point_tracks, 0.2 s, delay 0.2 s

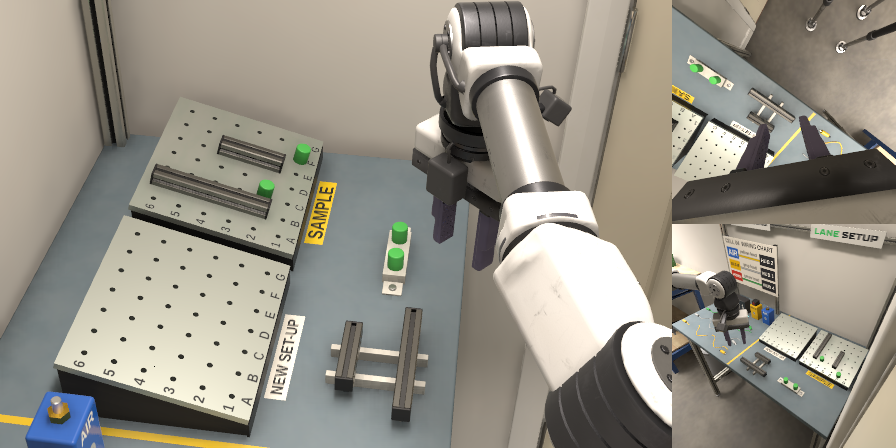R 124 18 1020, -1 76 64, 66 49 -57, 42. Camera 882, 1 -76 -64
0: (474.6, 141.0, 0.943)
1: (439.6, 225.5, 1.038)
2: (485.8, 257.6, 1.002)

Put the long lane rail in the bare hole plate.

0: (446.0, 183.9, 0.976)
1: (408.7, 266.6, 1.065)
2: (463.3, 289.7, 1.041)
